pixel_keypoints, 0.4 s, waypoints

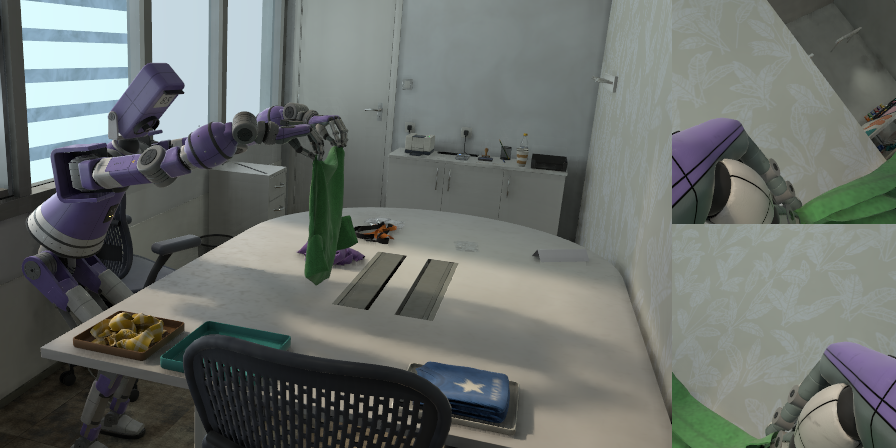R -54 -193 1918, 60 72 35, 76 -65 1, 0, tips 13 41 124, 22 51 126, 3 50 125, -13 47 122. L 7 -253 2158, 45 86 -22, -60 48 64, 0, tips 15 -42 125, 22 -53 126, 4 -48 125, -12 -47 121. Base. Camera 782, 6 -96 -26

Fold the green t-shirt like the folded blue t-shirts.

R455351497475407496484398496t509544472i496471485m502488493r500500500 L487336502501386504505382505t507455471i497528485m502512492r500499501 B500500500
